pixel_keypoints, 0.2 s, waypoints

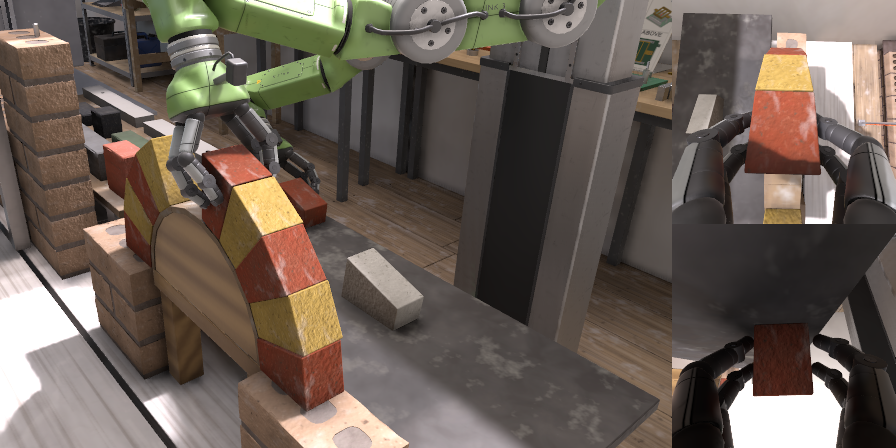R -84 -51 1267, 47 85 -24, 77 -27 57, 65, tips 18 -41 147, 18 40 147, -18 40 147, -18 -40 147. L -123 -42 756, 26 96 11, -77 27 -58, 50, tips 18 32 146, 18 -33 146, -18 -34 146, -18 32 146. Base. Camera 550, 3 -90 -44

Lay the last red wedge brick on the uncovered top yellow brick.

R432388500443466504471455496t500506500i500494500m500493499r500507499 L370299501370457498423435502t500501500i500499500m500499500r500501500 B500500500
